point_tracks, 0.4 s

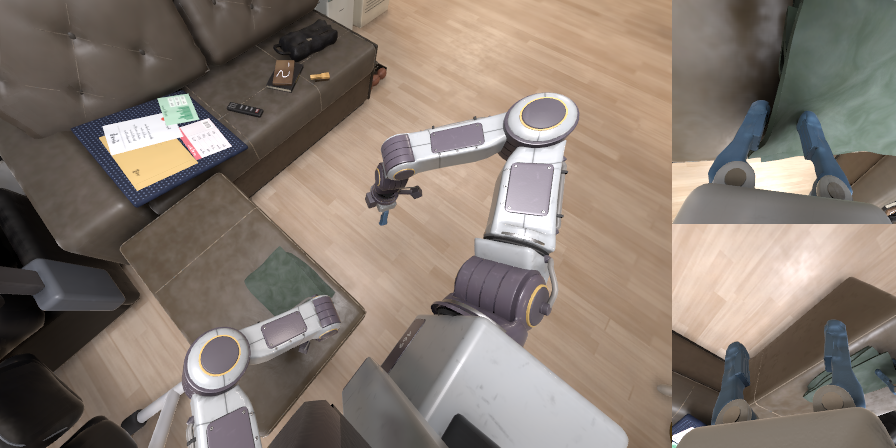R 126 -44 671, 0 36 93, 30 89 -35, 72. L -62 275 708, -18 19 96, -70 -71 1, 27. Base. Camera 794, 0 -36 -93
0: (385.3, 187.7, 0.559)
1: (371.7, 195.2, 0.687)
2: (382.8, 221.8, 0.655)
10: (319.9, 318.1, 0.592)
11: (310.3, 304.5, 0.708)
12: (320.8, 315.2, 0.708)
base: (0.000, 0.000, 0.000)

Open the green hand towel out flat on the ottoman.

0: (385.3, 187.8, 0.559)
1: (371.7, 195.3, 0.687)
2: (382.8, 221.8, 0.655)
10: (330.3, 328.7, 0.556)
11: (317.6, 312.1, 0.672)
12: (330.2, 324.8, 0.672)
